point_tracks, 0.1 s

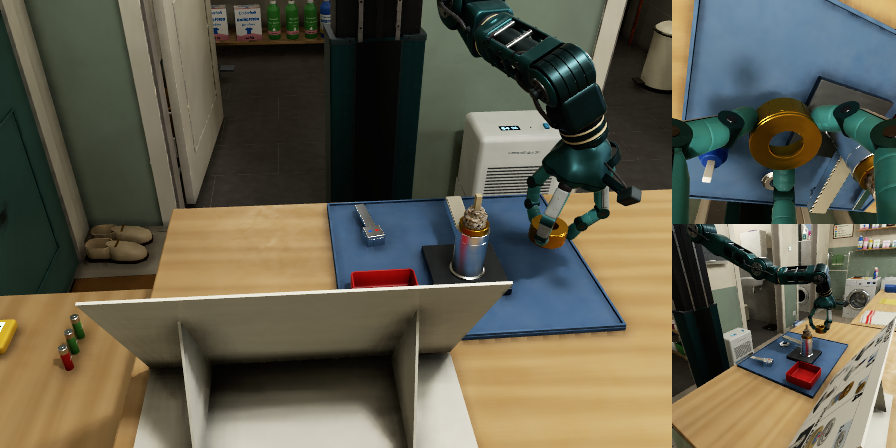R 324 5 933, -16 79 59, -98 -18 -3, 46, tips 0 -31 151, 28 16 151, -27 16 151. Base. Camera 1546, 0 -81 -58
0: (580.5, 158.7, 0.863)
1: (570.4, 230.3, 0.934)
2: (527.7, 222.5, 0.932)
3: (0.000, -0.031, 0.151)
4: (0.028, 0.016, 0.151)
5: (-0.027, 0.016, 0.151)
base: (0.000, 0.000, 0.000)

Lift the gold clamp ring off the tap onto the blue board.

0: (577.0, 171.7, 0.875)
1: (562.8, 240.6, 0.946)
2: (529.8, 234.6, 0.945)
3: (0.000, -0.002, 0.137)
4: (-0.008, -0.006, 0.127)
5: (0.009, -0.006, 0.128)
